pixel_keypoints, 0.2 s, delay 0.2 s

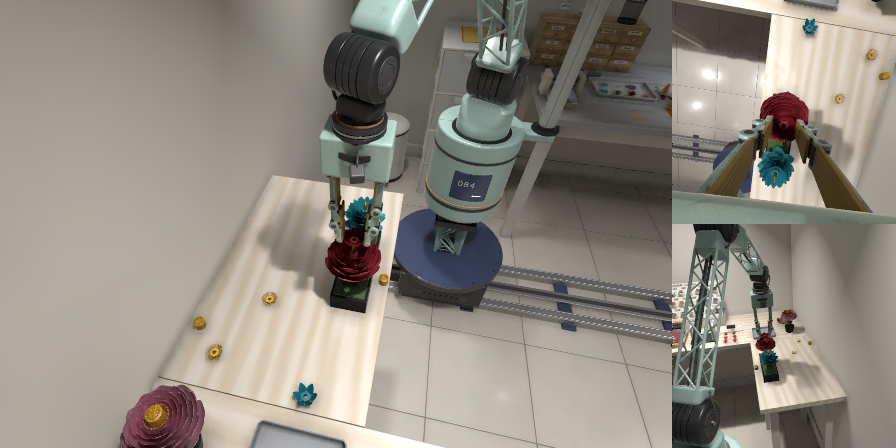R 38 14 802, 0 71 70, -98 -15 15, 44. Base. Camera 788, 0 -71 -70

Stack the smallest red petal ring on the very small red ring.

R518444502531514502503508500
